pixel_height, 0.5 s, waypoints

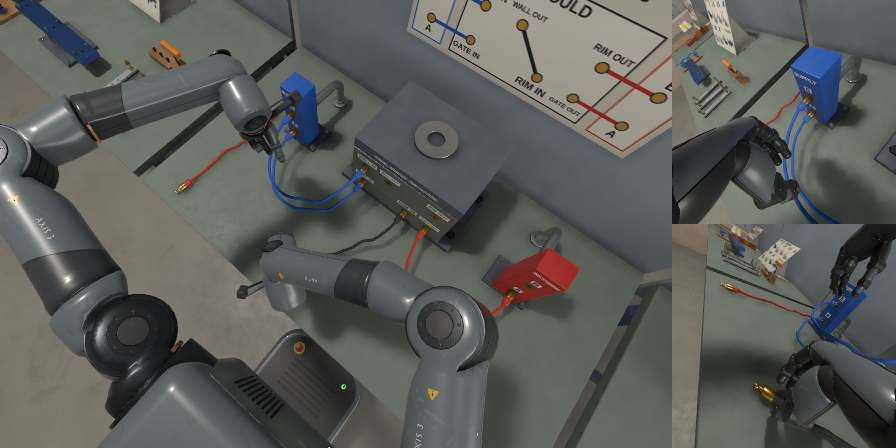R -149 835 217, -12 99 6, -9 -7 99, 23, tips 17 28 123, 25 67 124, 6 68 124, -13 40 66. L -144 682 435, 28 93 -23, 53 -35 -77, 31, tips 17 -23 124, 26 -70 125, 6 -71 125, -13 -41 67. Base. Camera 871, 0 94 34, 100 0 0

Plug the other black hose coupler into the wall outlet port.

R277257014500506500498t499500500i500500500m500499500r500500501 L275151189500500500499t500501500i500499500m500500500r500500500 B500500500
